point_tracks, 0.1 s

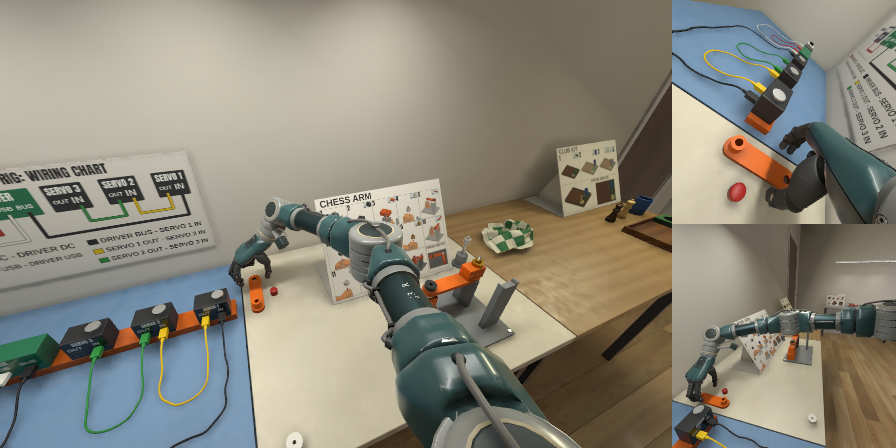R -241 159 750, 0 84 54, -94 18 -29, 59, tips 15 10 124, 24 84 126, 6 84 125, -10 41 66, -21 39 59. Base. Head -44 33. Camera 1368, 0 -84 -54
0: (245.8, 244.5, 0.684)
1: (267.0, 273.6, 0.761)
2: (239.3, 280.2, 0.738)
3: (0.015, 0.010, 0.124)
4: (0.024, 0.084, 0.126)
5: (0.006, 0.084, 0.125)
6: (-0.010, 0.041, 0.066)
7: (-0.021, 0.039, 0.059)
base: (0.000, 0.000, 0.000)
head: (-0.769, 0.570)

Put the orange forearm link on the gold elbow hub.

0: (245.7, 246.3, 0.687)
1: (265.7, 275.4, 0.763)
2: (240.5, 281.4, 0.742)
3: (0.015, 0.015, 0.124)
4: (0.024, 0.079, 0.126)
5: (0.006, 0.079, 0.125)
6: (-0.010, 0.041, 0.065)
head: (-0.768, 0.570)
